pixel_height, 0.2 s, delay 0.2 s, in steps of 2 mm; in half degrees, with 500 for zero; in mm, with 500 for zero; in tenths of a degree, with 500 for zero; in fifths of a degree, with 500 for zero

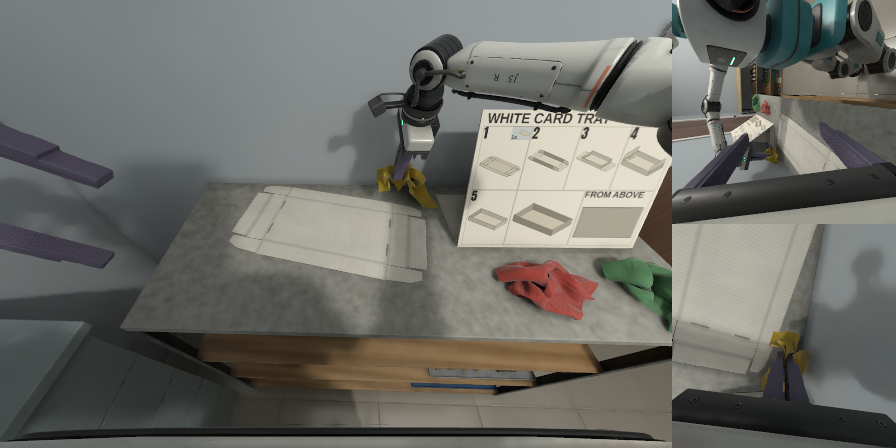R 156 354 486, 1 97 24, 3 -24 97, 4. L -283 201 181, 86 50 -3, -50 85 -16, 128. Base. Head 0 49. Camera 1355, 0 75 66, 100 0 0

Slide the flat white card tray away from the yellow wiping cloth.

R396172500500500500496 L191236538491503480500 B500500500 E501500
